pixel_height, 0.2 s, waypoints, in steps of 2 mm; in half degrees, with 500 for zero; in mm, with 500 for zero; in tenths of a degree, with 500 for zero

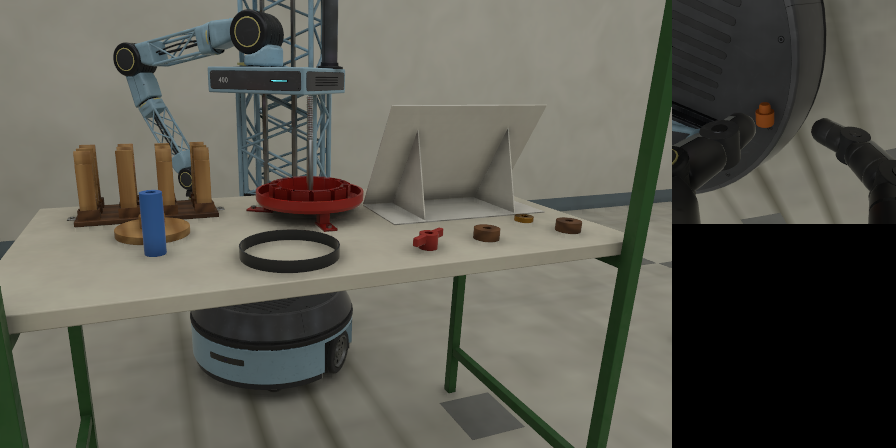R -491 639 1858, 11 99 -1, -99 11 8, 45, tips 0 -36 176, 30 123 158, 0 33 178, -30 123 158. Base. Camera 1063, 0 28 96, 100 -2 0

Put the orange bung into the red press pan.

R204248212500500500560t500461505i500502499m500537504r500502499 B500500500
